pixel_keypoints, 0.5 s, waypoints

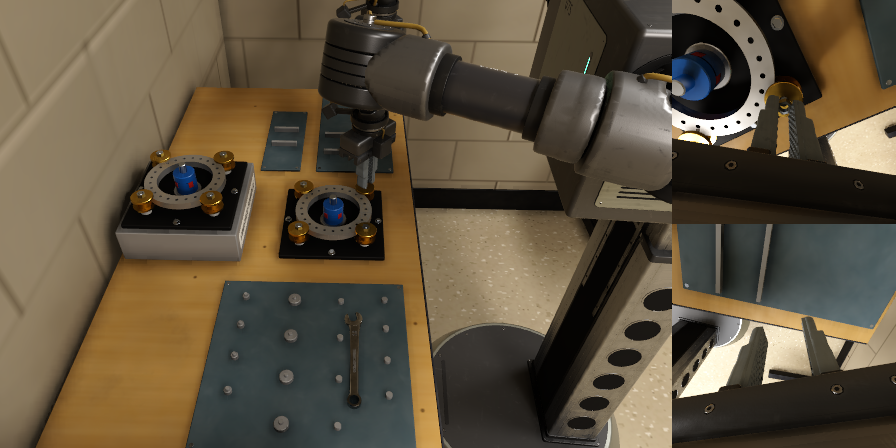R 97 -355 1215, 0 74 68, -41 -62 67, 36. L 61 -91 1072, -1 73 69, 69 -49 53, 12. Base. Camera 727, 0 -73 -68

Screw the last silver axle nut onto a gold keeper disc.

R544189500 L532358502532429499526436505 B500500500
